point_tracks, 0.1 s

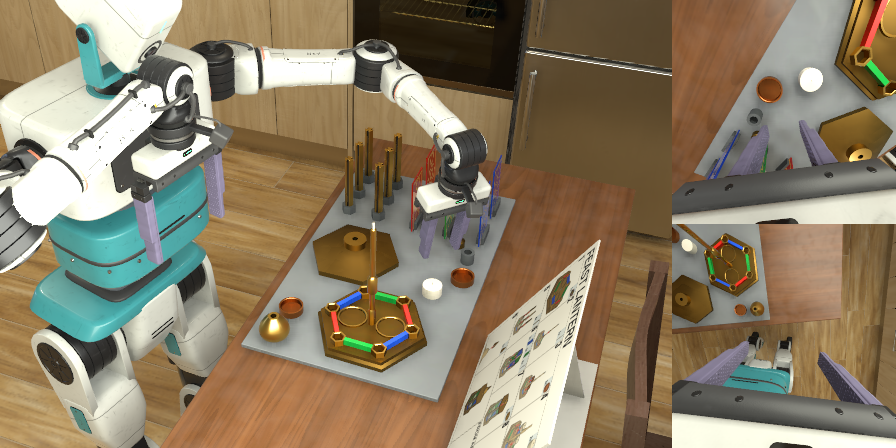R -230 11 1352, 1 79 61, -57 50 -65, 128. L 201 42 1697, -8 66 75, -92 25 -31, 56. Base. Camera 1997, -1 -79 -61
0: (176.5, 164.8, 1.279)
1: (217.5, 206.4, 1.400)
2: (151.6, 255.2, 1.304)
10: (449.8, 202.8, 1.607)
11: (421.4, 249.9, 1.685)
12: (456.2, 239.8, 1.709)
base: (0.000, 0.000, 0.000)

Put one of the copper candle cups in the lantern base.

0: (176.6, 164.9, 1.279)
1: (217.6, 206.4, 1.400)
2: (151.6, 255.3, 1.304)
10: (457.1, 207.3, 1.593)
11: (427.7, 254.3, 1.671)
12: (462.7, 244.1, 1.695)
